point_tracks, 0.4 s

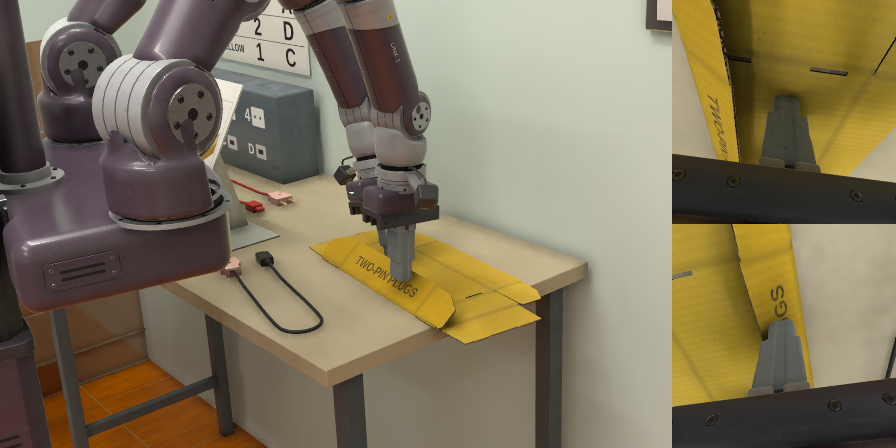R 91 64 1380, 2 95 31, -88 16 -45, 0. L 88 48 1496, 20 98 10, 89 -22 40, 0. Base. Camera 1374, -7 -94 -34
0: (400.0, 186.5, 1.343)
1: (405.9, 267.8, 1.385)
2: (393.7, 270.5, 1.376)
10: (378.0, 176.8, 1.485)
11: (399.1, 253.0, 1.500)
12: (387.7, 256.1, 1.492)
base: (0.000, 0.000, 0.000)

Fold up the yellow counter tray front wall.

0: (403.2, 190.9, 1.347)
1: (409.5, 271.7, 1.390)
2: (397.3, 274.4, 1.381)
10: (377.4, 184.2, 1.488)
11: (397.9, 260.3, 1.503)
12: (386.4, 263.3, 1.495)
